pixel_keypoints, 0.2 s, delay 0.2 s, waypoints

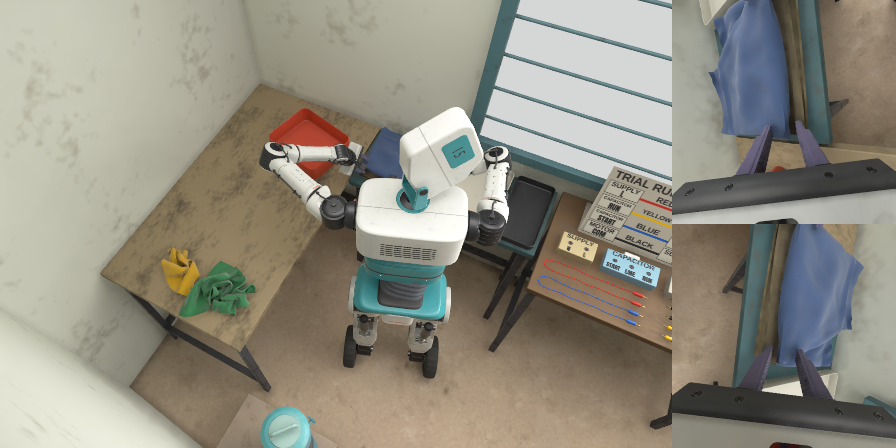R 327 -162 2103, 17 -4 98, 37 -92 -10, 44. L 121 -251 2170, 41 6 91, -37 92 10, 43. Base. Camera 2596, -4 -52 -85

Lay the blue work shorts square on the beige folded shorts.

R577434484573449486581422484 L515399484523419486530393484 B500500500
